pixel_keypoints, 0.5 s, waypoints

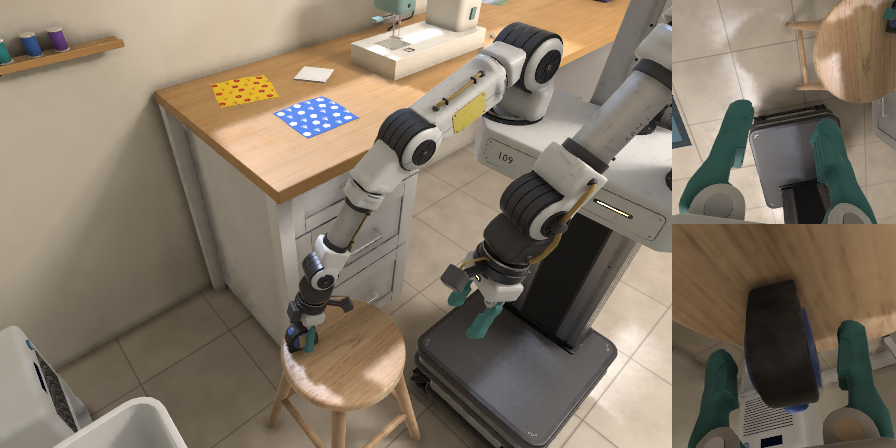R -78 249 997, -24 80 55, 42 60 -68, 72. L 189 128 625, -24 77 59, -26 -63 73, 43. Camera 1332, -1 -75 -66

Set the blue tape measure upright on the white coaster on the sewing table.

R476605500461648487470674514 L669540500619606500640657500
